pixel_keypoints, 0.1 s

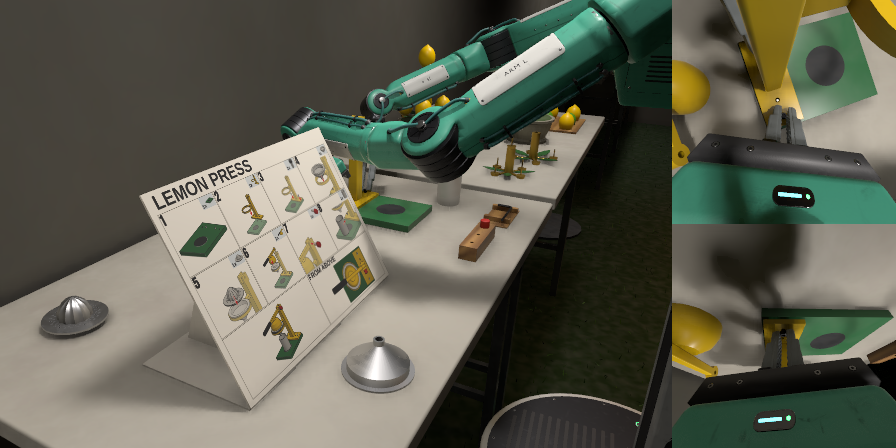R 73 -94 1413, -14 98 -11, 97 11 -23, 9. L 18 -57 1325, 43 69 58, 54 32 -78, 9. Base. Camera 500, 0 -92 -39

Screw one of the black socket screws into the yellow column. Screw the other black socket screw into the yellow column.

R543375495524441501532443498 L481399520507465503507460500
